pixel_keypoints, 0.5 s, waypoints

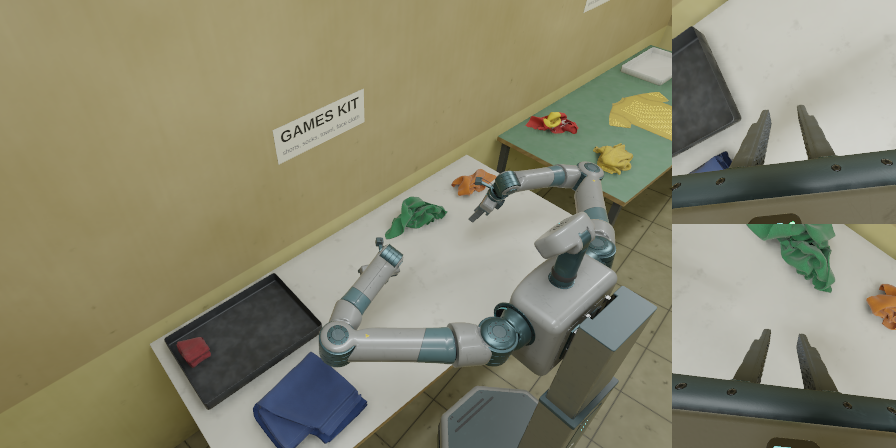R 560 -37 2009, -20 42 88, 55 -70 46, 40. L 115 216 1783, -20 42 88, 94 -16 29, 40. Base. Camera 1625, -6 -72 -70

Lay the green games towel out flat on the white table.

R651464500 L540572500539586500523591500 B502365499
